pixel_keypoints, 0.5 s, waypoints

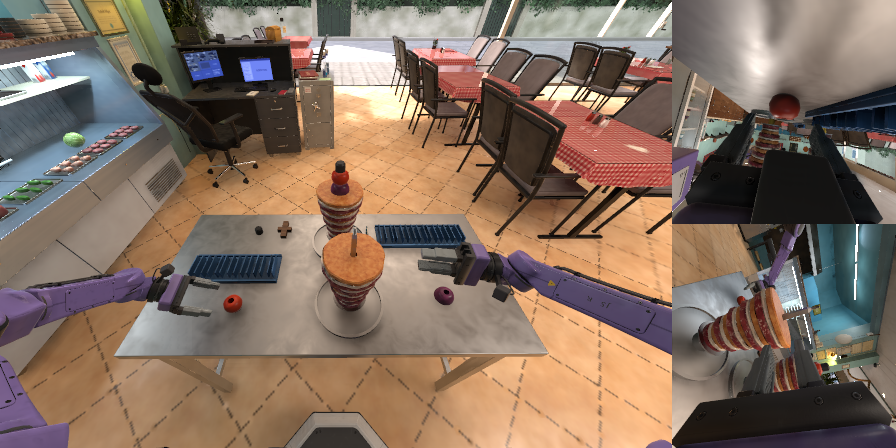R 214 86 539, -98 -9 17, -3 -79 -61, 29. L -387 232 694, 84 33 44, -10 -70 71, 78. Base. Head 0 45. Camera 717, 0 -71 -70

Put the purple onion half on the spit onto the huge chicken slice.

R660565514603573538606542561 L330598500380589500370633500 B500500501 E505500
